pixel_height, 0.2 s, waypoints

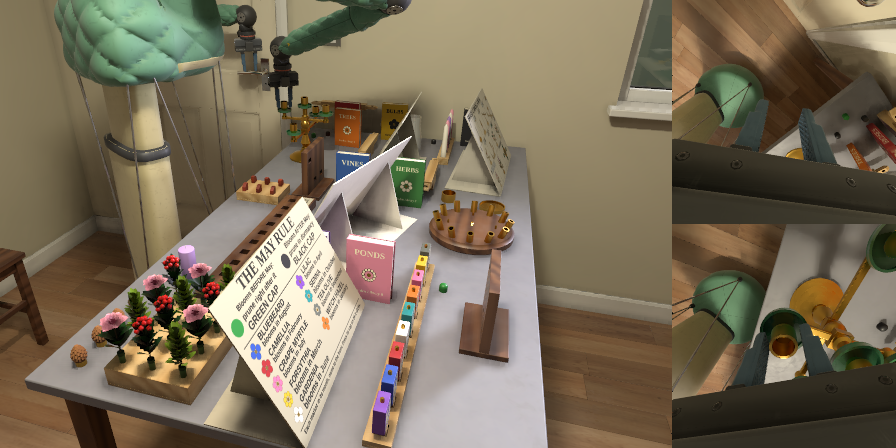R -200 539 2005, 0 100 0, 96 0 29, 35. L -367 459 2285, 1 100 0, 96 -1 28, 36. Base. Camera 750, 0 47 88, 100 0 0

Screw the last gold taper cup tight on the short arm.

R283103211500500500500 L249067292500501501500 B500500500
